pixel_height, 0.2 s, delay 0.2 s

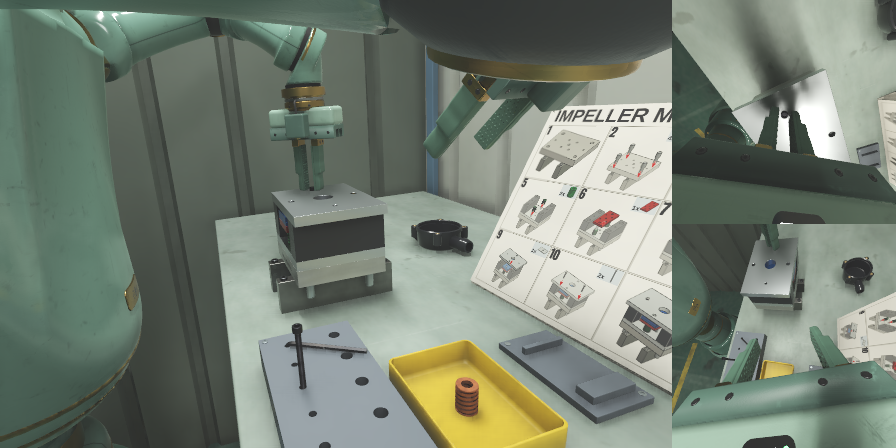R 128 39 418, -42 71 57, 81 0 58, 70. L -50 117 673, 0 100 0, 94 0 -35, 15. Base. Camera 287, -2 27 96, 100 7 0

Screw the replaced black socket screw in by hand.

R464138248500500500500 L311181170500500500485 B500500500
